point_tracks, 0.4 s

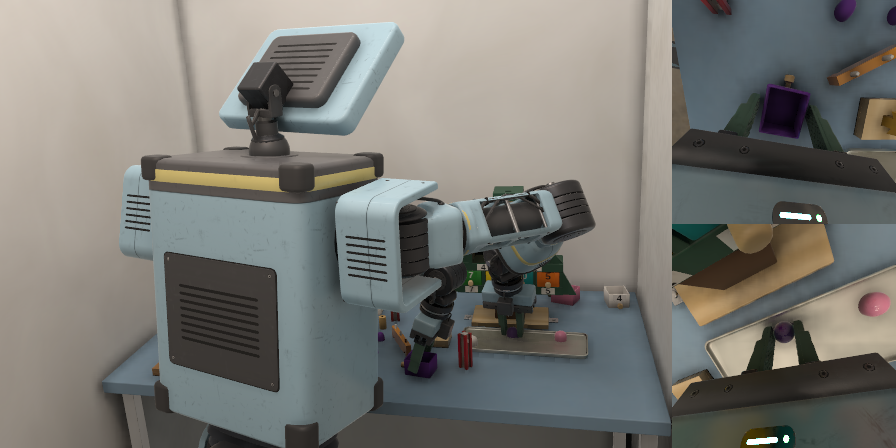R 409 245 1680, 20 85 49, 89 6 -45, 26. L 181 290 1560, -20 89 41, 45 -29 85, 62. Base. Camera 765, -8 -96 -28
0: (507.3, 287.3, 1.621)
1: (501.4, 327.6, 1.691)
2: (521.3, 330.1, 1.670)
10: (433.1, 311.0, 1.511)
11: (425.4, 349.6, 1.595)
12: (412.1, 366.5, 1.526)
base: (0.000, 0.000, 0.000)

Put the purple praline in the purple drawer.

0: (507.3, 283.4, 1.617)
1: (502.0, 324.1, 1.686)
2: (520.7, 326.4, 1.666)
10: (432.1, 303.5, 1.507)
11: (424.4, 342.6, 1.590)
12: (411.0, 359.3, 1.521)
